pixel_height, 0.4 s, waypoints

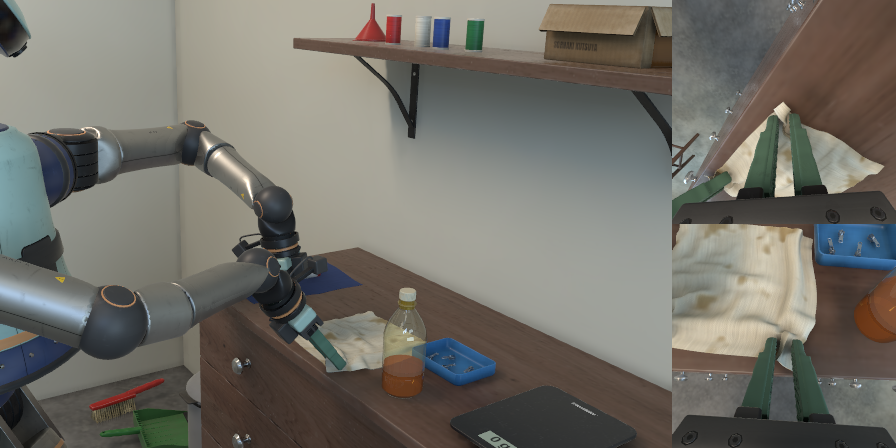R 15 565 1163, 53 78 33, 53 0 -85, 17. L -55 566 1295, 19 98 -6, 26 1 97, 12. Camera 581, 1 28 96, 100 -3 0

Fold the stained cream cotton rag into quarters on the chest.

R332360012499501501491 L295327012500500500492
